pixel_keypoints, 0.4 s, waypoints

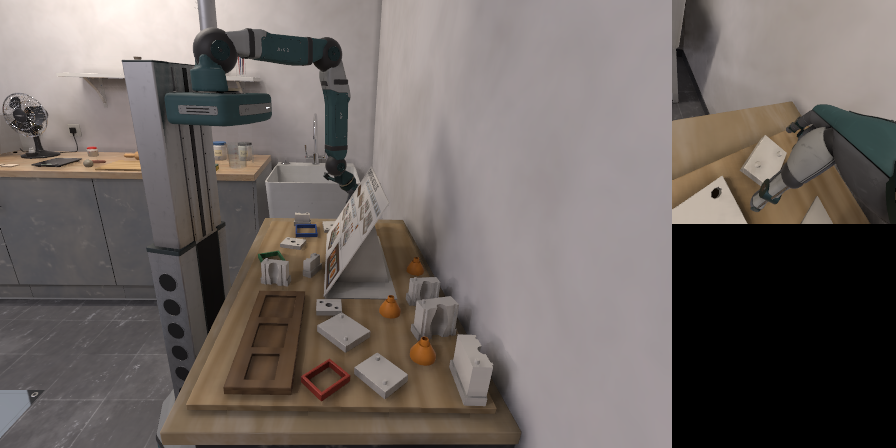R 86 -40 1402, -3 93 38, 88 -15 45, 72, tips 15 -12 123, 15 105 124, 6 44 74. Base. Camera 528, 2 -93 -36

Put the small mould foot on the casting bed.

R522441500512487502529482498t500512501i500489501m500500499 B500500500
